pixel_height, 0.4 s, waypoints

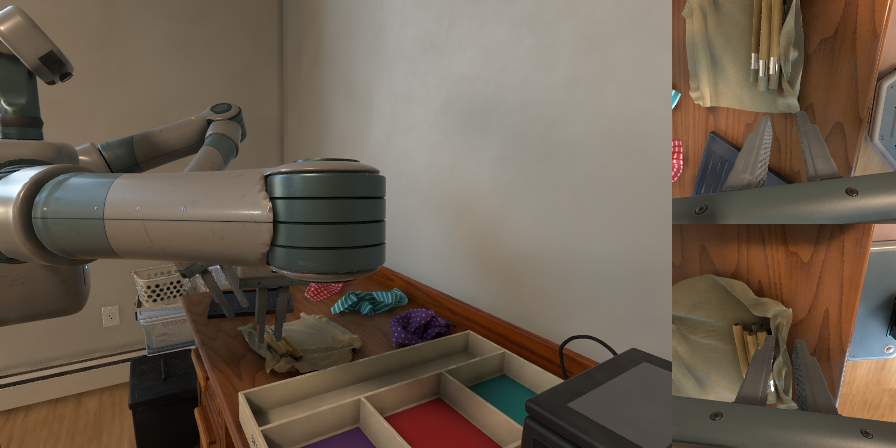R -124 351 703, -10 98 17, -94 -4 -34, 22. L -223 353 840, 42 91 9, -66 37 -66, 30. Base. Camera 423, 0 18 98, 100 -2 0

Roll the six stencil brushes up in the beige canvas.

R265338057503476496500 L236314054515523495500
